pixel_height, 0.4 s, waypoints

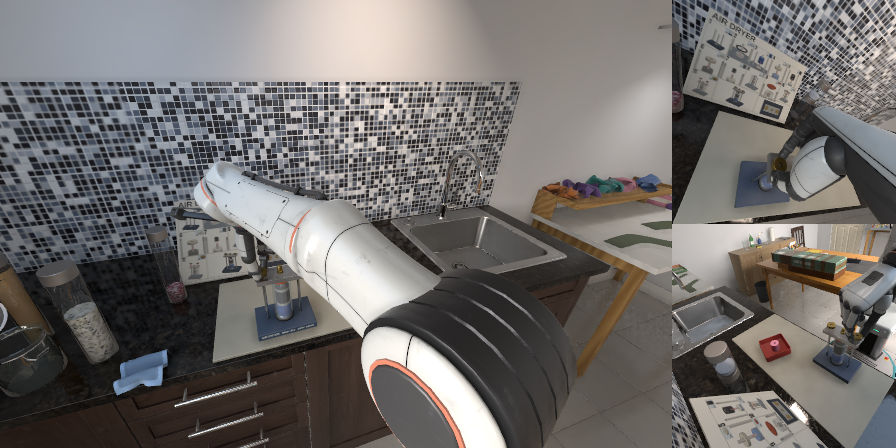R -189 424 573, -1 100 0, 12 0 99, 11, tips 22 43 176, 22 88 178, 9 64 89, -14 60 79, -31 60 72. Camera 618, 0 46 89, 100 0 0

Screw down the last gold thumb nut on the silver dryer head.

R260267194500555499489t501518495i503481494m500500500r500500500l501500500
